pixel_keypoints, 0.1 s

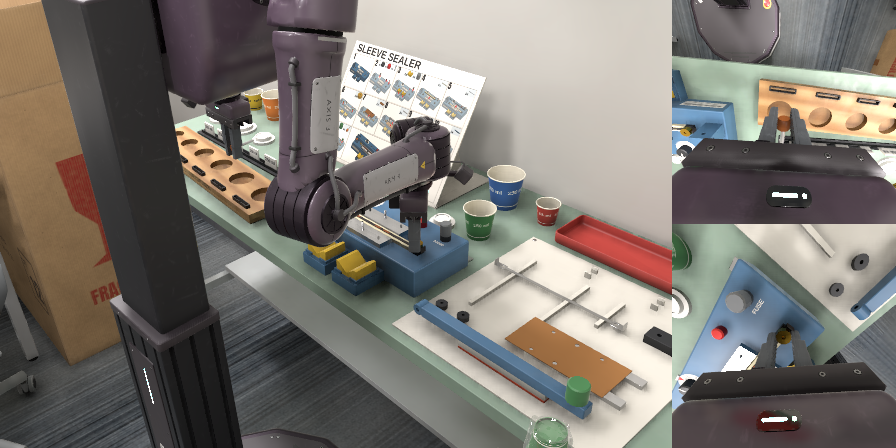R 146 32 1271, 6 85 52, -13 53 -84, 21. L -221 -158 1487, 6 85 52, -64 -37 68, 17. Base. Camera 779, -6 -85 -52

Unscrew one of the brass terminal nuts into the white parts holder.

R577439500577512505577537495 L390312500395388496400392504 B500500500
